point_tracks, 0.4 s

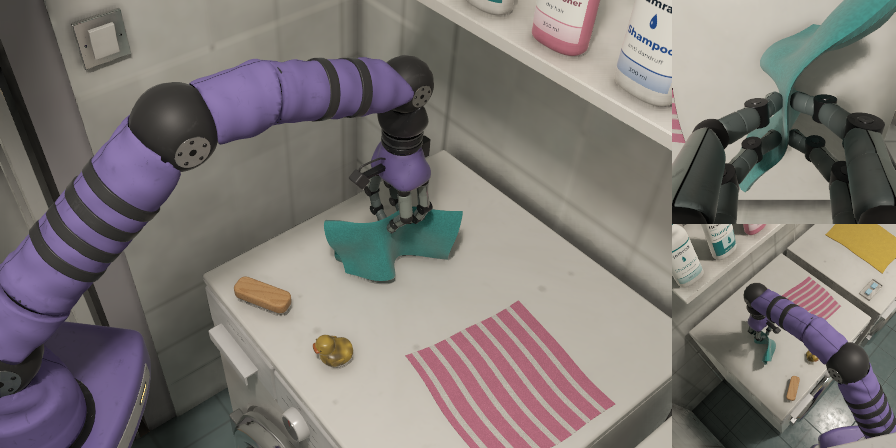R 97 -11 1174, 2 71 71, -62 -55 56, 4, tips 18 -7 147, 18 13 147, -18 9 147, -18 -10 147. Camera 941, -2 -71 -71
0: (399.8, 158.0, 1.089)
1: (401.3, 220.3, 1.168)
2: (391.4, 212.1, 1.181)
3: (0.018, -0.007, 0.147)
4: (0.018, 0.013, 0.147)
5: (-0.018, 0.009, 0.147)
6: (-0.018, -0.010, 0.147)

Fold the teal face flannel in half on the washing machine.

0: (423.4, 198.3, 1.094)
1: (416.2, 252.2, 1.182)
2: (407.8, 244.2, 1.191)
3: (0.018, 0.004, 0.142)
4: (0.018, -0.002, 0.141)
5: (-0.018, -0.008, 0.140)
6: (-0.018, 0.006, 0.140)
